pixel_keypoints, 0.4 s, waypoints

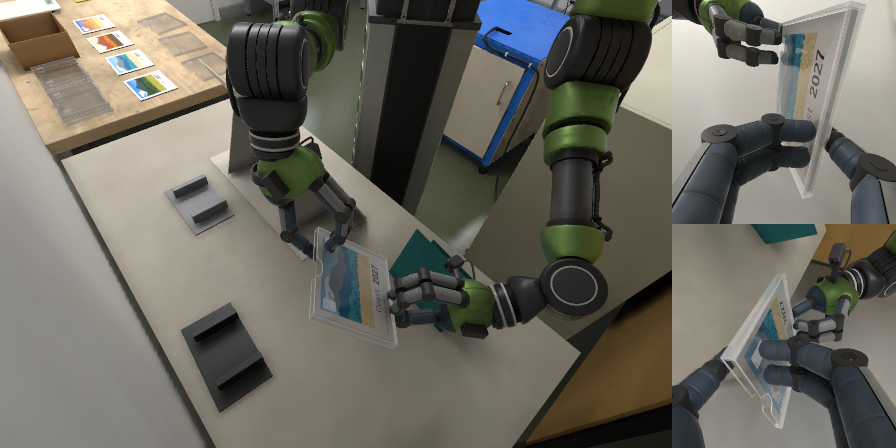R 8 25 477, 59 76 28, 76 -40 -52, 20, tips 0 -47 146, 12 -10 131, -12 -10 131. L 69 93 465, -96 -19 -20, -28 69 67, 2, tips 0 32 149, 12 13 124, -12 13 124. Base. Camera 654, 5 -62 -78

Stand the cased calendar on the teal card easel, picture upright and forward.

R451421500498533492512523508t500515500i500496495m500496495 L631623500549609497553598503t500482497i500508493m500508493 B500500500
